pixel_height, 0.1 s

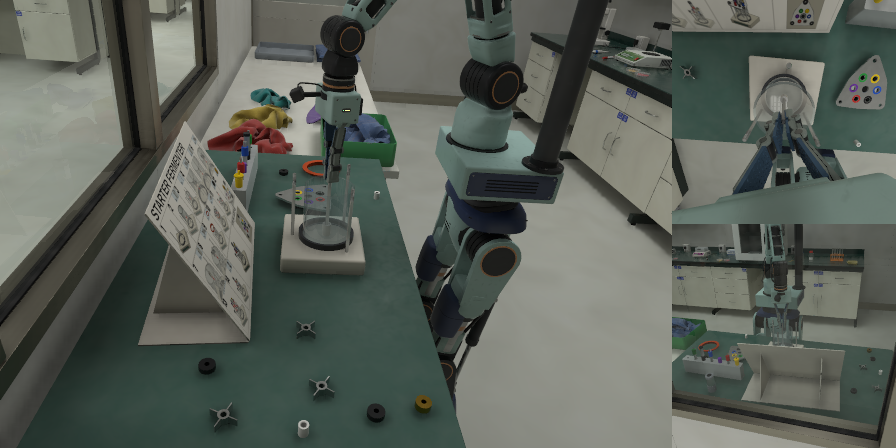R 24 440 983, 0 100 0, -38 0 92, 7. Base. Camera 642, 4 50 87, 100 -8 0

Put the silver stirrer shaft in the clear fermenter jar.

R330175193500500500493
